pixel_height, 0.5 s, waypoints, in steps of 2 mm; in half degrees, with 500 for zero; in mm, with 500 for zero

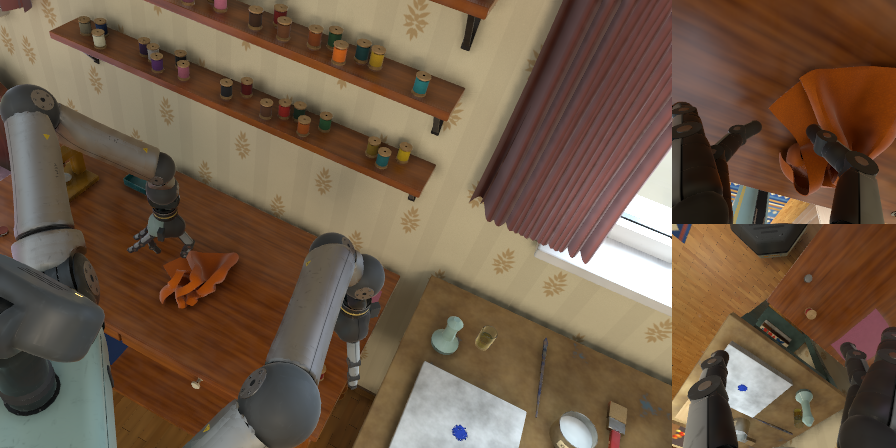R 154 940 558, 0 100 0, -33 0 94, 126, tips 0 -76 145, 23 102 129, 0 74 147, -23 102 129. L -273 1164 944, 1 100 1, 100 -1 -9, 51, tips 0 35 145, 23 -98 133, 0 -34 147, -23 -98 133. Camera 2016, 11 72 69, 99 -15 0

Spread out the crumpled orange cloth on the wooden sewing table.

R339346538t500500500i500500500r500500500 L172261405500500500501t500500500i500496496m500500499r500496496
